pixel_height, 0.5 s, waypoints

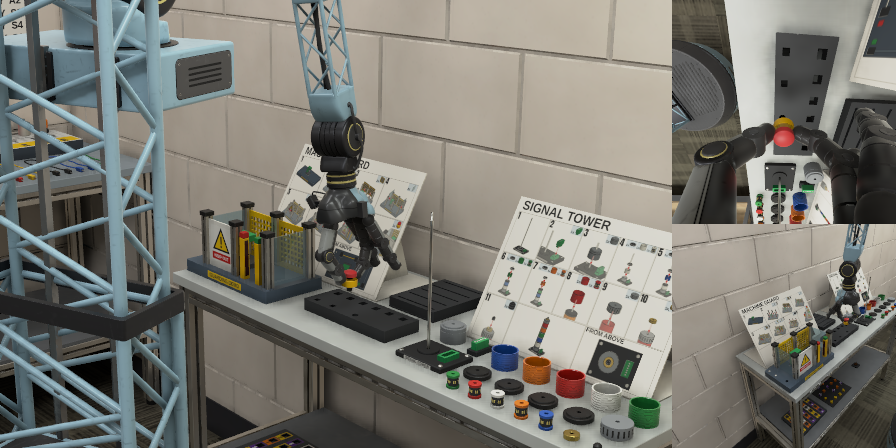R 28 690 2056, 8 100 -6, 75 -2 66, 21, tips 0 -23 175, 30 100 175, 0 21 177, -30 103 173. Camera 802, 0 28 96, 100 0 0

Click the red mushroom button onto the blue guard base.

R309225182499501499485t500523491i500499500m500466483r500506497
